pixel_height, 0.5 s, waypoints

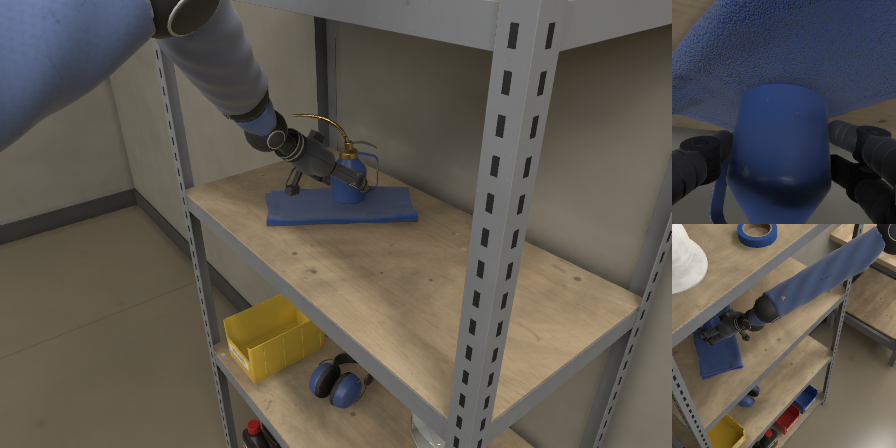R 9 487 1046, 53 63 57, -73 -1 69, 70, tips 0 -50 177, 15 43 178, -15 43 178. Camera 557, -1 50 87, 100 2 0

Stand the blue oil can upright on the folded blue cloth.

R344181062500500500486t500517497i500486498m500485498
